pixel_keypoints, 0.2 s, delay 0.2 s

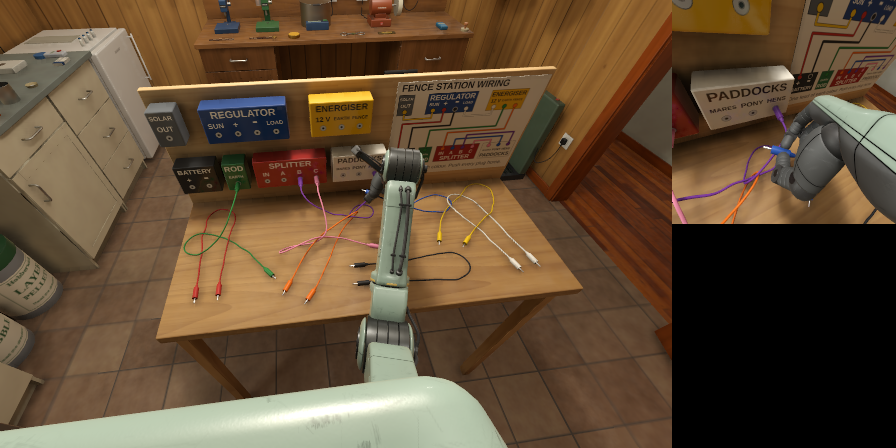R 104 -80 846, -36 49 79, 58 -54 60, 0, tips 23 41 128, 25 67 131, 8 54 78, -13 51 69. Base. Head 83 48. Camera 682, 0 -67 -74

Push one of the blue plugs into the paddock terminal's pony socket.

R554418495534457506535454499t501503499i500497498m500500500r500500500 B500500500
